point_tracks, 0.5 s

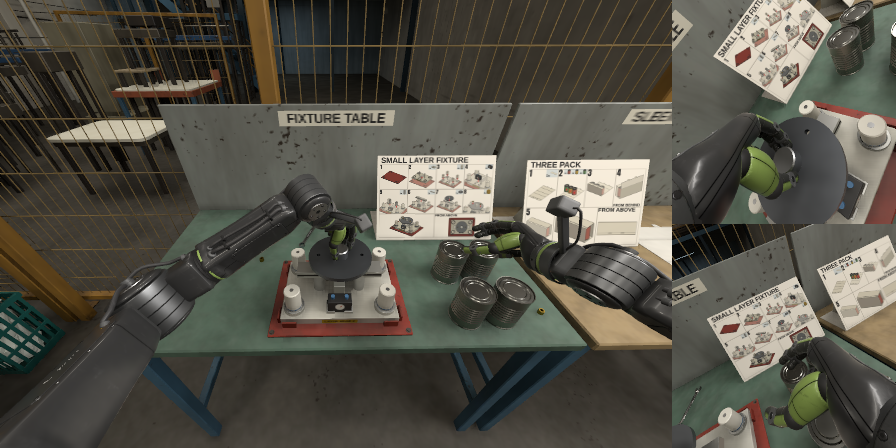R 303 35 533, -61 13 78, 67 -45 59, 63, tips 15 8 124, 24 86 125, 7 86 125, -10 40 66, -21 39 60. L 13 65 604, -3 81 59, -52 50 -70, 31, tips 15 -23 124, 24 -68 125, 5 -70 126, -10 -43 56, -22 -42 51. Base. Camera 583, 0 -80 -60
0: (543.1, 233.9, 0.439)
1: (466.6, 248.7, 0.508)
2: (479.1, 230.3, 0.557)
3: (0.015, 0.008, 0.124)
4: (0.024, 0.086, 0.125)
5: (0.007, 0.086, 0.125)
6: (-0.010, 0.040, 0.066)
7: (-0.021, 0.039, 0.060)
10: (342.2, 208.5, 0.533)
11: (334.8, 255.0, 0.587)
12: (345.1, 243.4, 0.622)
13: (0.015, -0.023, 0.124)
14: (0.024, -0.068, 0.125)
15: (0.005, -0.070, 0.126)
16: (-0.010, -0.043, 0.056)
17: (-0.022, -0.042, 0.051)
base: (0.000, 0.000, 0.000)

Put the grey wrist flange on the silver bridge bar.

0: (543.5, 234.1, 0.439)
1: (467.0, 248.9, 0.508)
2: (479.5, 230.4, 0.558)
5: (0.006, 0.086, 0.125)
7: (-0.021, 0.039, 0.059)
10: (341.0, 212.5, 0.535)
11: (335.7, 256.4, 0.595)
12: (343.0, 248.0, 0.620)
13: (0.018, -0.064, 0.107)
14: (0.021, -0.045, 0.118)
15: (0.005, -0.049, 0.117)
